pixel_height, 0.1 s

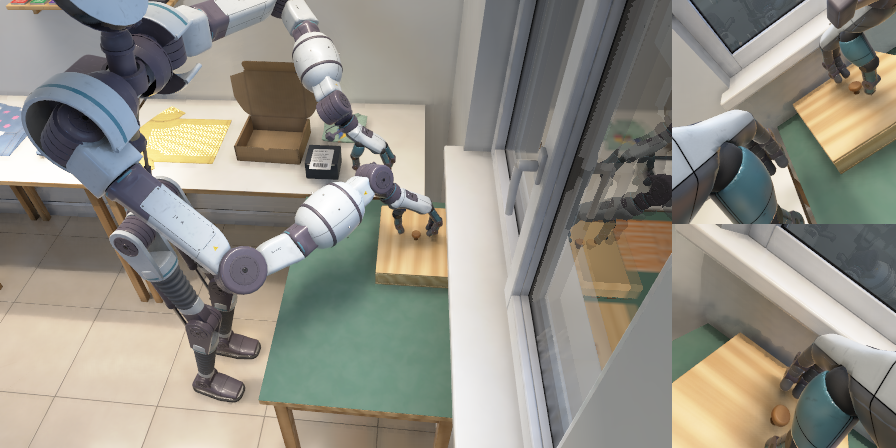R 181 1171 1137, 4 100 0, 100 -4 -3, 63, tips 21 16 153, 30 100 154, 5 100 154. L 59 1129 1368, 0 100 0, -99 0 15, 60, tips 22 -18 153, 29 -98 154, 6 -98 154. Camera 1270, -4 71 71, 100 5 0

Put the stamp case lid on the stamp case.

R411222129499499500508t500496501i500504500m500504500 L370169141500500500501t500500500i500500500m500500500
